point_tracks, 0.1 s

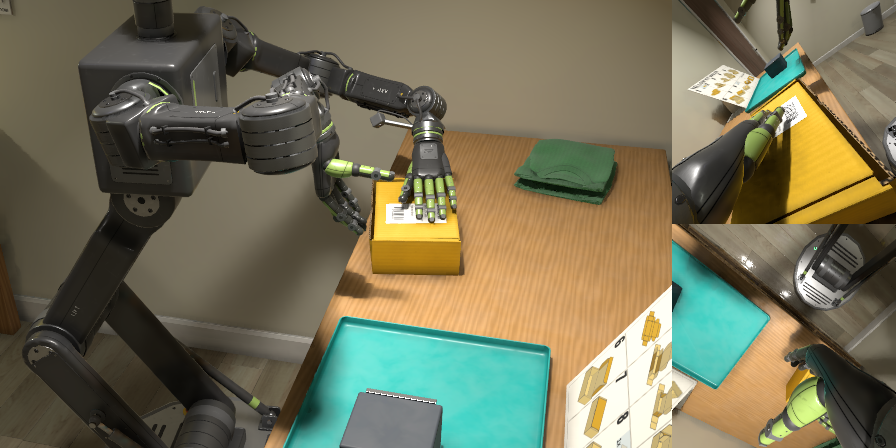R 60 -36 1427, 88 48 0, -39 73 56, 96, tips 15 -12 123, 21 106 124, 4 106 125, -13 107 122, -28 101 104. L 172 -25 1723, 1 95 33, 2 -33 95, 30, tips 56 -104 74, 26 -143 97, 4 -155 100, -18 -146 97, -40 -122 85. Base. Camera 1732, -2 -86 -50
0: (308.0, 167.0, 1.427)
1: (386.3, 175.0, 1.395)
2: (357.1, 226.8, 1.460)
3: (0.015, -0.012, 0.123)
4: (0.021, 0.106, 0.124)
5: (0.004, 0.106, 0.125)
6: (-0.013, 0.107, 0.122)
7: (-0.028, 0.101, 0.104)
10: (421.6, 152.6, 1.684)
11: (419.6, 206.8, 1.747)
12: (421.4, 214.6, 1.700)
13: (0.056, -0.104, 0.074)
14: (0.026, -0.143, 0.097)
15: (0.004, -0.155, 0.100)
16: (-0.018, -0.146, 0.097)
17: (-0.040, -0.122, 0.085)
base: (0.000, 0.000, 0.000)

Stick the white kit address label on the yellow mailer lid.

0: (308.4, 167.2, 1.427)
1: (386.7, 175.2, 1.394)
2: (357.5, 227.0, 1.459)
5: (0.004, 0.107, 0.125)
7: (-0.028, 0.104, 0.102)
10: (420.3, 148.0, 1.676)
11: (418.0, 202.2, 1.740)
12: (419.6, 209.9, 1.696)
14: (0.027, -0.142, 0.097)
15: (0.004, -0.149, 0.107)
16: (-0.018, -0.144, 0.099)
